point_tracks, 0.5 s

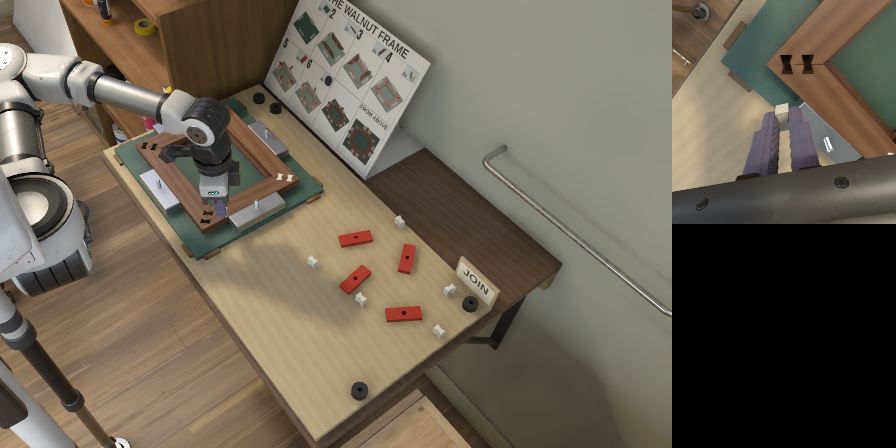R -227 -33 1192, -4 62 78, -9 -78 62, 11. Base. Camera 1028, 5 -62 -78
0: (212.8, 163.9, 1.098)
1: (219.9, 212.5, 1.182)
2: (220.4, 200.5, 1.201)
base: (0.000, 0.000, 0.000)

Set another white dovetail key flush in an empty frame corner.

0: (194.8, 168.7, 1.120)
1: (201.4, 214.1, 1.207)
2: (203.9, 206.5, 1.220)
